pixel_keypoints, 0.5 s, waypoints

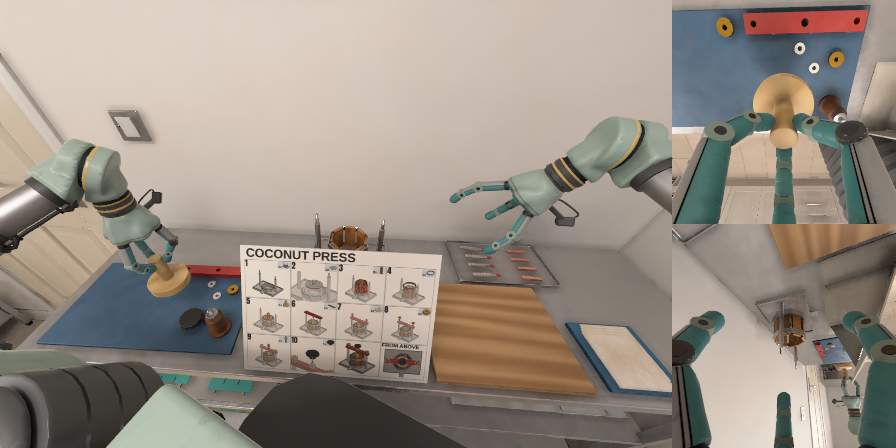R 323 -9 557, -50 48 72, -75 17 -64, 130, tips 0 -73 147, 63 36 147, -63 36 147. L -415 84 572, 0 76 65, 90 -28 33, 22, tips 0 19 146, 16 -10 145, -17 -10 146. Base. Head 26 40. Camera 638, 0 -76 -65

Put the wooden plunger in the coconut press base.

R699447501652485497628500505t500500499i500500500m501500500 L386432531407496522394500531t500489495i486508493m514508493 B500500500
